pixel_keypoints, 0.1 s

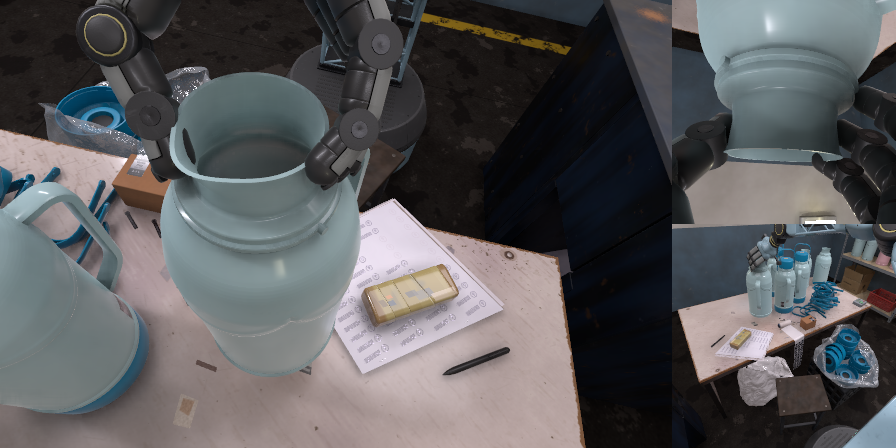R -48 -48 220, -1 97 24, 99 -3 15, 73, tips 0 -48 175, 30 62 178, 0 48 178, -30 37 178. Camera 1237, 12 -51 -85

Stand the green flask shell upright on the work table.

R386136524356473510484445530t500521496i500486500m500489499r500490498
